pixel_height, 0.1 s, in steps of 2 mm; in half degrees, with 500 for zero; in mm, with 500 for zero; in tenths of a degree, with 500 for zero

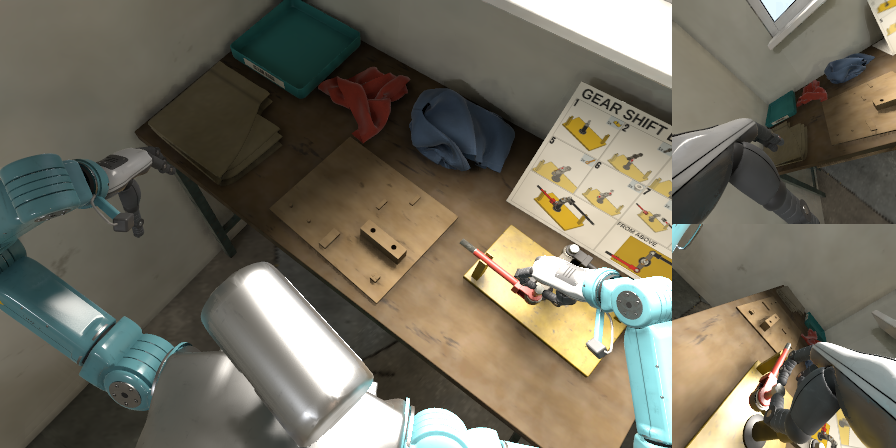R 330 881 305, 5 99 14, -71 -6 70, 5, tips 21 31 107, 25 58 109, 7 45 63. L -334 671 395, 0 100 0, -24 0 -97, 96, tips 15 12 123, 21 -106 124, 4 -106 125. Base. Camera 1830, -5 89 45, 100 5 0

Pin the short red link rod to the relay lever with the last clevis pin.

R538287472500500500495t501507495i496487491m500500500 L152197580 B500500500
